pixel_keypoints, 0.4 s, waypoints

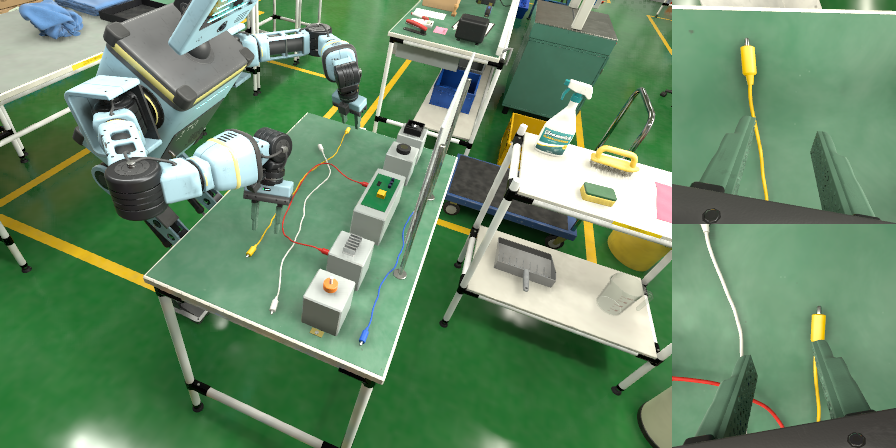R -176 6 1029, -14 91 39, -99 -16 2, 45. L 54 -361 1450, 10 50 86, 82 46 -36, 45. Base. Camera 816, 10 -72 -69

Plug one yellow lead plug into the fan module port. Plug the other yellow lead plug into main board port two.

R425440517430512511405498524 L511306537520346540501338532 B500500500
